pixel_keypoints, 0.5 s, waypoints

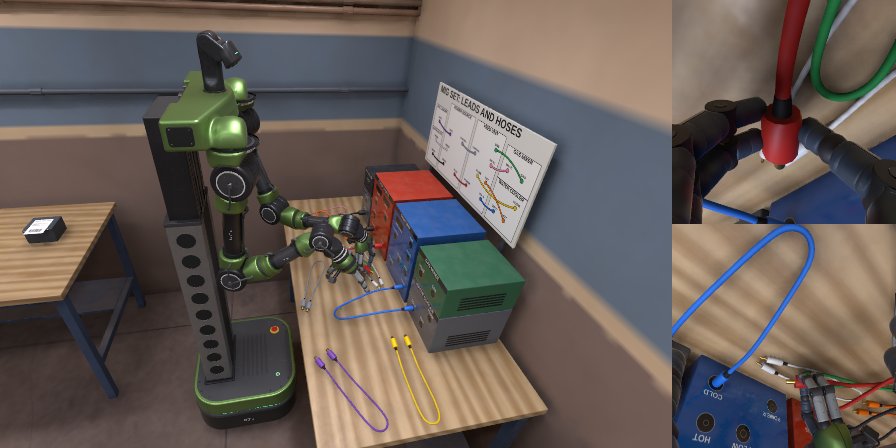R 41 204 1266, 11 64 76, -87 -31 38, 126, tips 0 -75 146, 12 74 146, -12 74 147. L 130 186 1529, 13 91 39, 70 -36 62, 18, tips 0 16 145, 12 -19 147, -12 -19 147. Base. Camera 1061, 4 -83 -56

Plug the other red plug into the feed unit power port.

R507556500528594502494574499t500500500i500500500m500500500 L527525497532560497529564501t500474487i500521492m500524491 B500500500
